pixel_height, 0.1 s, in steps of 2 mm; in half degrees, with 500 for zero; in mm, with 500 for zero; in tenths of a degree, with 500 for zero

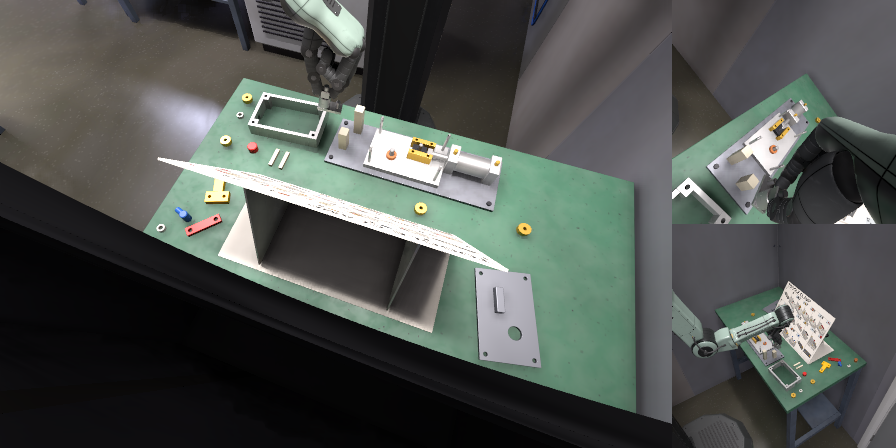R -21 421 451, -18 97 -18, 97 14 -21, 3, tips 20 40 149, 21 69 150, 8 54 75, -13 52 67. Base. Camera 1405, -1 92 40, 100 1 0

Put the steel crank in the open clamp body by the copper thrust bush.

R343094488500482500497t501508498i501491497m500500500r500499500 B500500500
